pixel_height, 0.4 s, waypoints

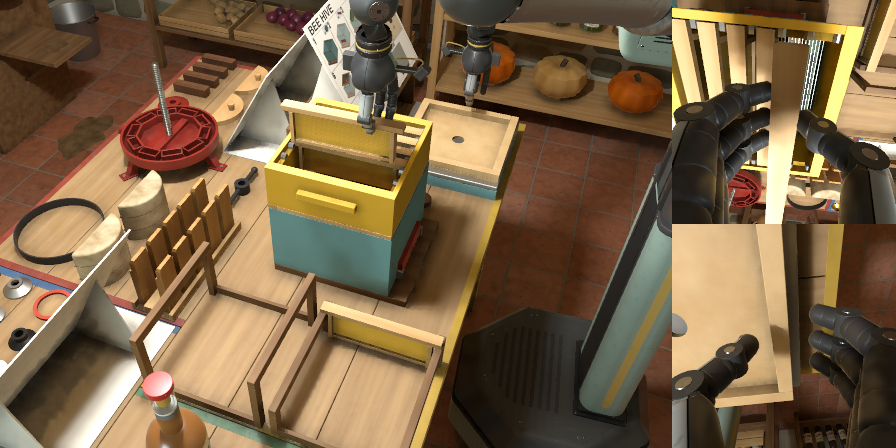R 359 969 1515, 3 100 5, 37 -6 93, 41, tips 0 -30 145, 23 29 146, 0 29 147, -23 29 147. L 64 690 993, 3 100 6, -35 6 -93, 16, tips 0 17 144, 23 -16 146, 0 -16 146, -23 -17 146. Base. Camera 1084, 0 69 72, 100 1 0

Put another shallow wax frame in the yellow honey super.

R471093115500500500501t500500500i500500500m500500500r500500500 L372140350501501502485t500477489i500512495m500512495r500514495 B500500500
